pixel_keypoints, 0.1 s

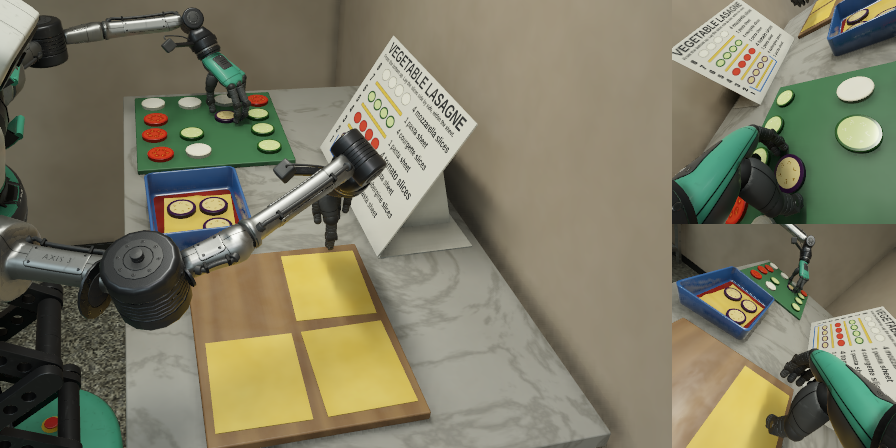R -18 8 1143, -6 82 57, -22 -57 79, 56, tips 15 11 124, 21 82 125, 4 82 125, -13 83 122, -28 84 109. L -266 -269 1648, -6 82 56, -85 -34 40, 63, tips 15 -8 125, 24 -86 126, 6 -86 125, -10 -40 66, -21 -39 59. Base. Camera 771, 6 -82 -57

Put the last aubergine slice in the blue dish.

R492413500t500500500i500500500m500499500r500500500 L388263501378327500402340502t500500500i500500500m500500500r500500500l500501500 B500500500
